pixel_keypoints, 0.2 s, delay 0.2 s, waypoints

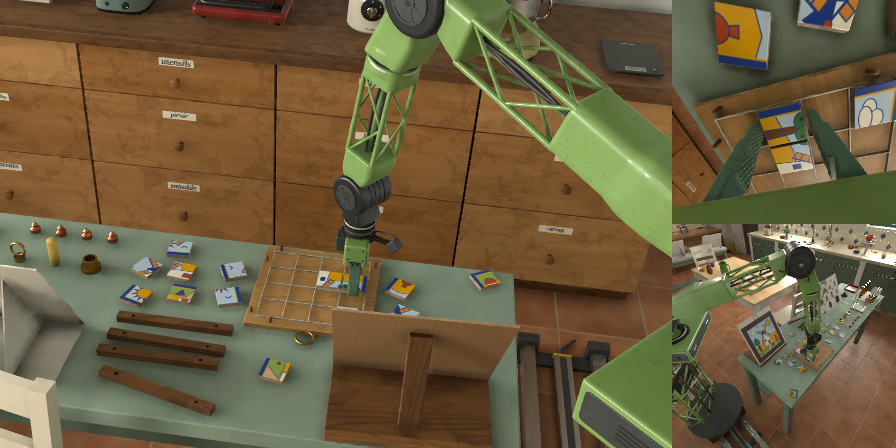R 41 125 1931, -5 80 59, -13 59 -80, 59. Base. Camera 1262, 5 -81 -59

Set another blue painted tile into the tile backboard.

R522515496521564496517599496 B500500500
